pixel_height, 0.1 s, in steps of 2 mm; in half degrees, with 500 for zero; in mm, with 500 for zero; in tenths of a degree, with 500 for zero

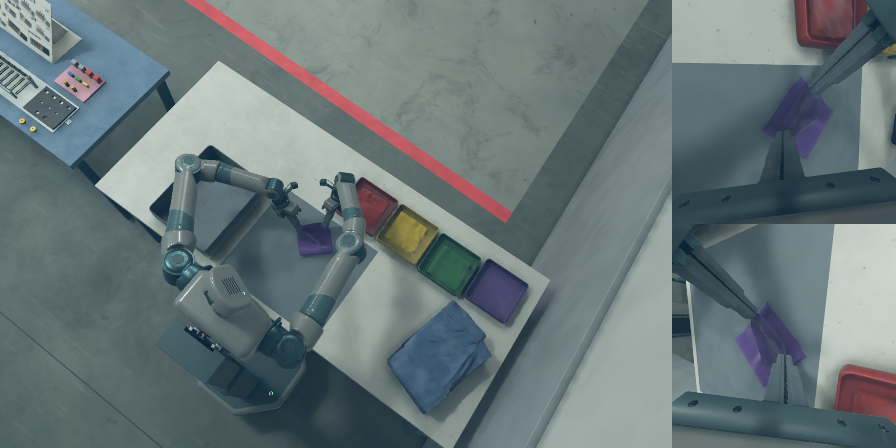R 60 2129 768, -27 87 -41, 59 49 65, 2. L -59 2127 751, 38 87 -32, 73 -49 -47, 2. Base. Camera 2976, 5 94 34, 100 -5 0

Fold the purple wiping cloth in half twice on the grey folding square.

R325223423500500499498 L297226423500500500498 B500500500
